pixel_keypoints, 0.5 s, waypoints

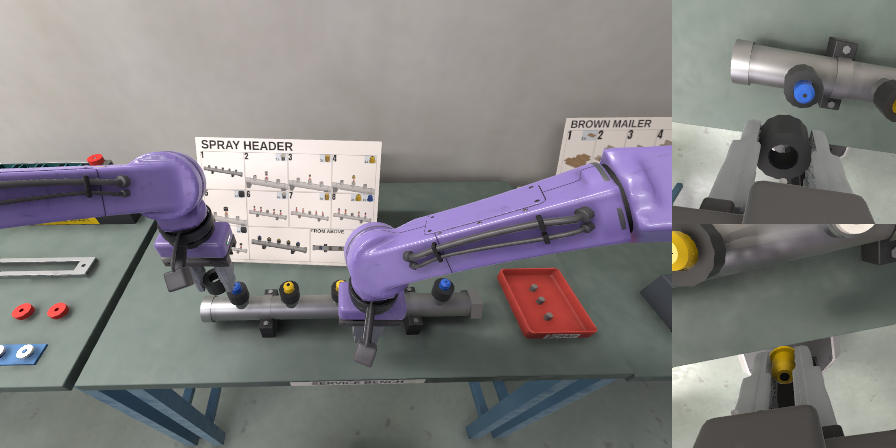R 51 187 527, 0 69 72, 100 1 0, 18. L -205 97 523, 0 70 72, 100 0 0, 36. Base. Head 0 46. Camera 624, 0 -70 -72

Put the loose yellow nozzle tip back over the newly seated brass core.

R562524540547590532558589532 L356512499386583500375582500 B500500500
